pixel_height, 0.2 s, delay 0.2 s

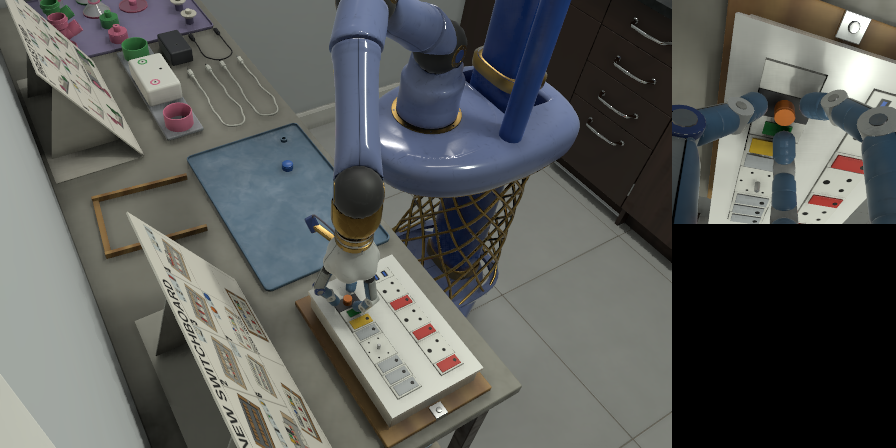R 60 846 601, 0 100 0, 96 0 28, 27, tips 0 -22 147, 18 11 147, -19 11 147. Base. Camera 927, 3 74 67, 100 -5 0

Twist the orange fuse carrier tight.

R347295078500500500497t500503500i498498500m503498500 B500500500
